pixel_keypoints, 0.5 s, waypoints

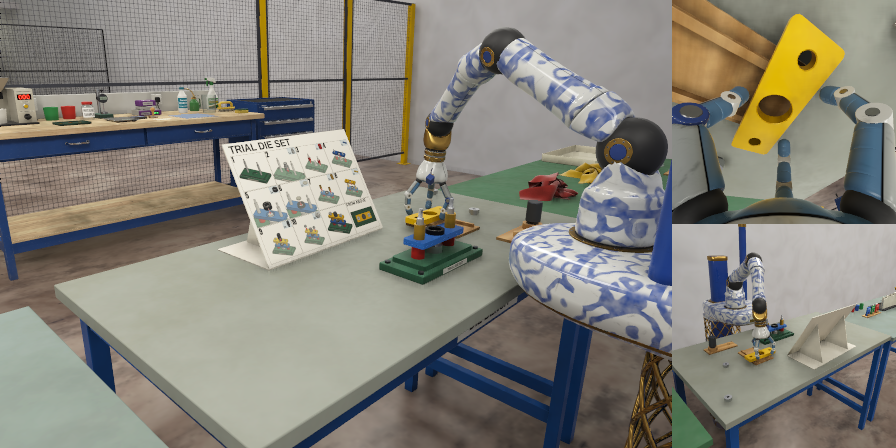R 264 -40 1480, -7 93 35, -71 -29 64, 88, tips 0 -52 146, 45 26 146, -45 26 146. Base. Camera 442, 1 -95 -30

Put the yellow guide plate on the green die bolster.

R593422503600487508578477495t500504500i485491500m507495500 B500500500
